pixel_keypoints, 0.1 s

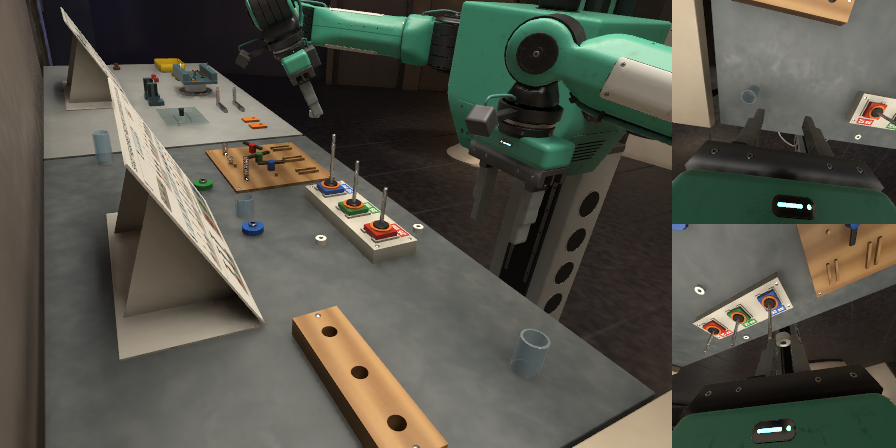R -43 -238 967, 37 77 52, -20 -48 85, 20. L 209 -4 604, -7 88 48, -47 -45 76, 57. Base. Camera 453, 7 -88 -48

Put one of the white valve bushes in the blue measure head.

R471250483496335494494331477 L686359498640475499684515499 B500500500
